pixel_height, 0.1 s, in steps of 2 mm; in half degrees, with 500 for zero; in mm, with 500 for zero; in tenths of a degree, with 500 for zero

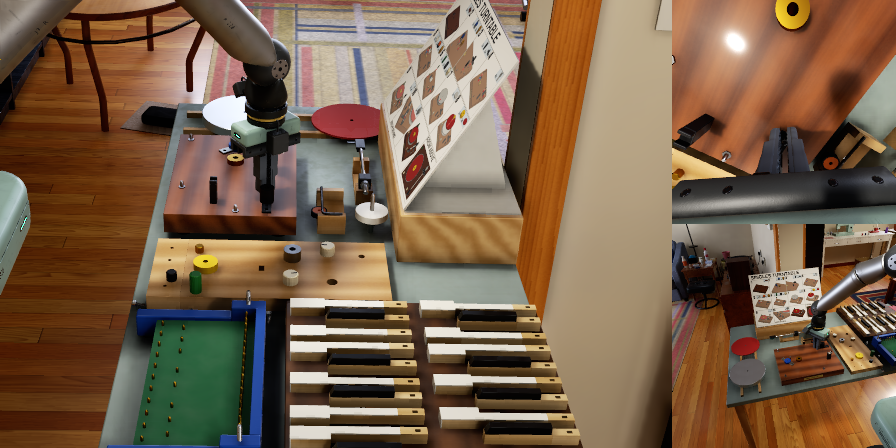R -81 847 1542, 0 100 0, 79 0 61, 7. Base. Camera 1673, 2 51 86, 100 -5 0

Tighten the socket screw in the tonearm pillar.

R266183413500557500493 B500500500
